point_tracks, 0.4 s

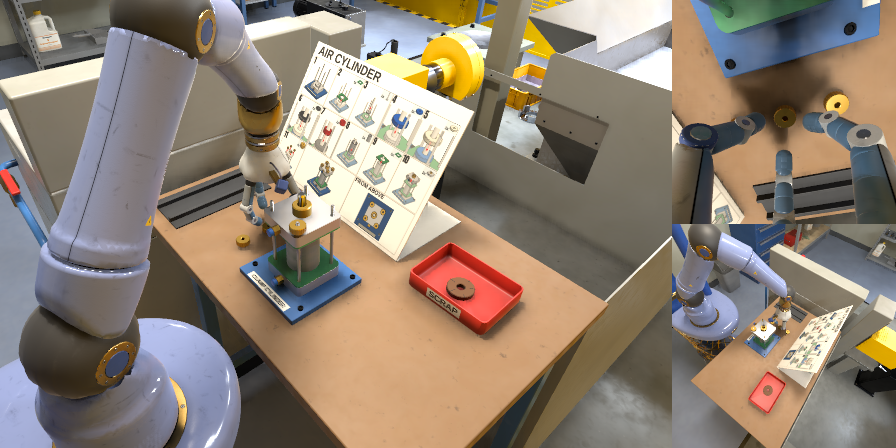R -132 -25 962, -3 77 63, -100 -7 4, 42, tips 0 -29 147, 25 15 147, -25 14 147. Base. Camera 646, 3 -77 -64
0: (262.9, 157.1, 0.886)
1: (282.7, 211.2, 0.961)
2: (251.1, 208.9, 0.964)
3: (0.000, -0.029, 0.147)
4: (0.025, 0.015, 0.147)
5: (-0.025, 0.014, 0.147)
base: (0.000, 0.000, 0.000)

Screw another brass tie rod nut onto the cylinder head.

0: (262.8, 158.1, 0.885)
1: (281.5, 214.4, 0.955)
2: (252.2, 207.7, 0.968)
